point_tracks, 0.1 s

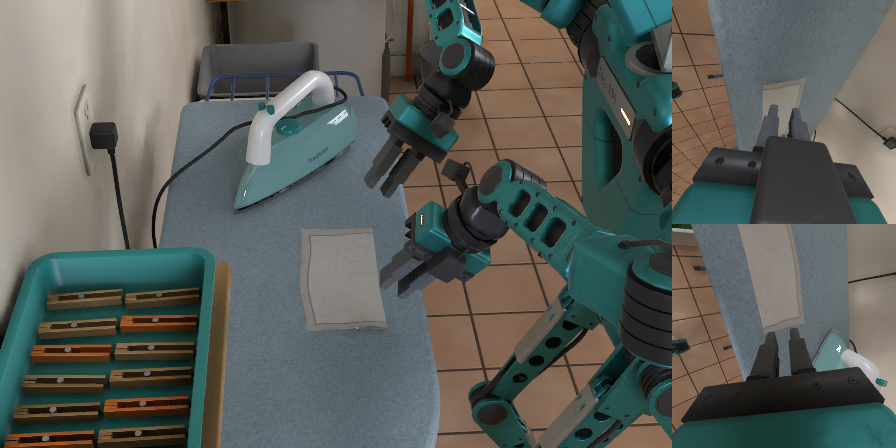R 65 -60 1359, -56 78 29, -81 -44 -38, 19. L 78 72 1188, -58 51 63, -81 -44 -39, 18. Camera 1743, -1 -79 -61
0: (428.4, 114.8, 1.325)
1: (390.1, 187.8, 1.367)
2: (368.8, 175.4, 1.352)
10: (459.2, 231.5, 1.112)
11: (384.4, 273.3, 1.181)
12: (408.2, 285.9, 1.195)

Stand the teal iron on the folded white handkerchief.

0: (410.0, 90.3, 1.319)
1: (389.6, 171.2, 1.374)
2: (343.4, 147.4, 1.354)
10: (453.5, 230.4, 1.075)
11: (372.6, 275.2, 1.144)
12: (427.4, 295.6, 1.169)
